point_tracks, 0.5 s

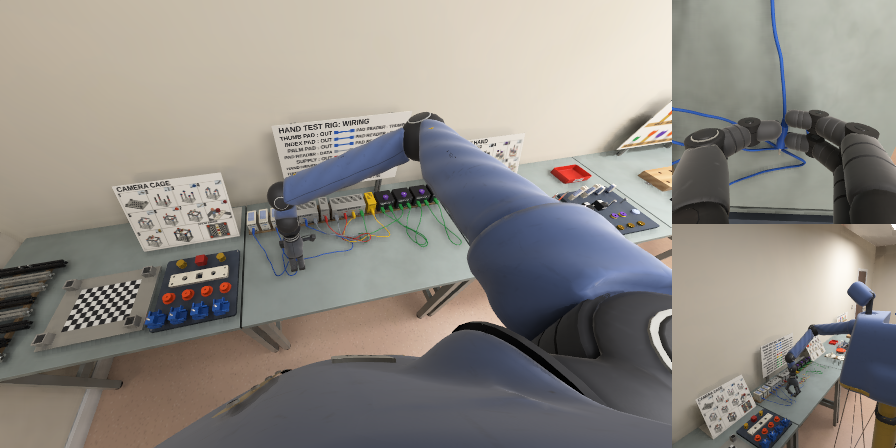R -159 153 943, 0 61 79, 20 77 -60, 3, tips 0 -14 158, 15 10 160, -15 12 160. Base. Head -12 52. Camera 881, 0 -61 -79
0: (293.0, 244.1, 0.848)
1: (297.0, 257.0, 0.950)
2: (297.5, 261.8, 0.936)
3: (0.000, -0.014, 0.158)
4: (0.015, 0.010, 0.160)
5: (-0.015, 0.012, 0.160)
base: (0.000, 0.000, 0.000)
head: (-0.208, 0.907)

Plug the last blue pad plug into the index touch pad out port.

0: (280.8, 238.9, 0.852)
1: (286.2, 252.6, 0.953)
2: (286.3, 256.7, 0.940)
3: (0.000, -0.008, 0.155)
4: (0.015, 0.005, 0.157)
5: (-0.015, 0.005, 0.157)
